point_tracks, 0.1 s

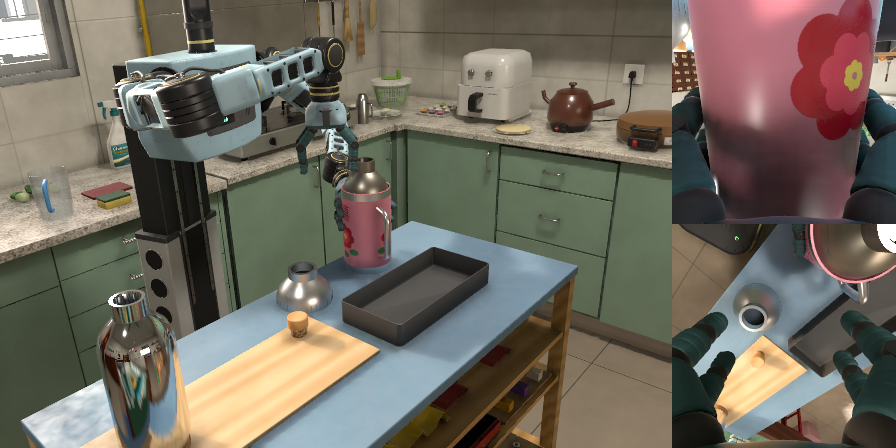R -16 -125 1234, 5 92 38, 100 -6 1, 85, tips 18 -50 131, 19 51 131, -19 51 131, -19 -51 131. L 71 -19 1375, 31 57 -76, 95 -16 27, 106, tips 19 61 131, 19 -62 131, -19 -65 130, -19 63 131. Base. Camera 627, -5 -92 -38
0: (324.2, 105.3, 1.189)
1: (302.2, 164.3, 1.234)
2: (352.6, 161.5, 1.235)
3: (0.018, -0.050, 0.131)
4: (0.019, 0.051, 0.131)
5: (-0.019, 0.051, 0.131)
6: (-0.019, -0.051, 0.131)
10: (348.3, 187.5, 1.466)
11: (390.5, 210.5, 1.392)
12: (339.7, 219.0, 1.358)
13: (0.019, 0.061, 0.131)
14: (0.019, -0.062, 0.131)
15: (-0.019, -0.065, 0.130)
16: (-0.019, 0.063, 0.131)
base: (0.000, 0.000, 0.000)

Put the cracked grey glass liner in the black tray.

0: (349.8, 88.2, 1.234)
1: (327.6, 145.8, 1.278)
2: (376.3, 142.9, 1.281)
3: (0.018, -0.051, 0.130)
6: (-0.019, -0.052, 0.131)
10: (348.5, 187.4, 1.466)
11: (387.7, 211.1, 1.390)
12: (342.8, 218.4, 1.360)
13: (0.019, 0.030, 0.134)
14: (0.019, -0.022, 0.134)
15: (-0.019, -0.018, 0.133)
16: (-0.019, 0.023, 0.134)
